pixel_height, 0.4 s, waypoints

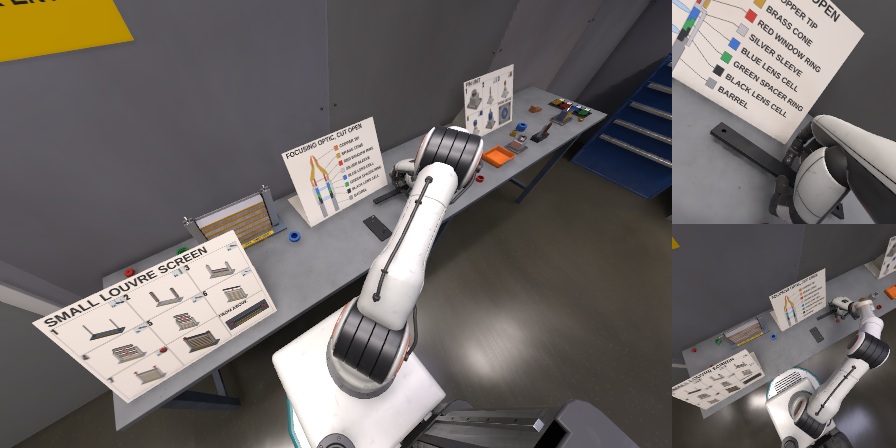R 284 762 782, 0 100 0, -52 0 86, 8, tips 24 45 154, 25 85 156, 9 64 89, -15 60 80, -31 60 72. Base. Head -34 52. Camera 778, 0 79 62, 100 0 0

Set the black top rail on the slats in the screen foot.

R388181093500500500492t501506498i501495498m500499500r500500500l501499500 B500500500
